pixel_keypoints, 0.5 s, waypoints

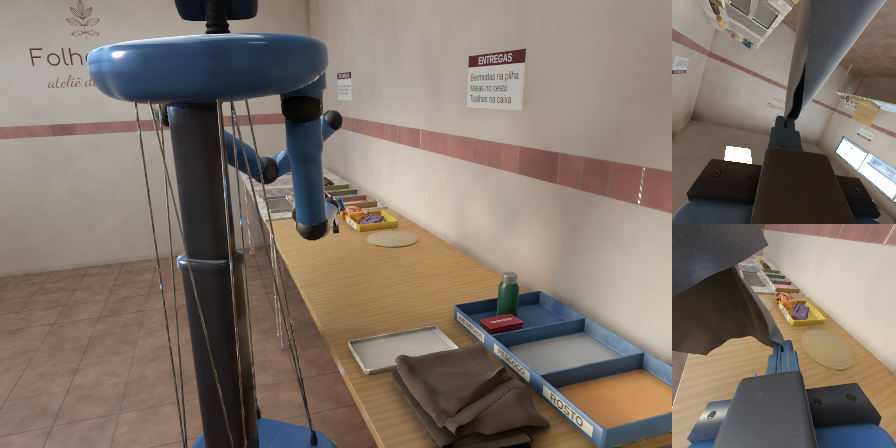R -2 -67 2012, 12 -3 99, 92 -37 -12, 2. L -128 -377 1957, -51 3 86, -78 40 -48, 2. Base. Camera 720, -4 -96 -28

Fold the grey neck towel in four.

R508461497507465497509464498 L475353489462365493463364490 B500500500
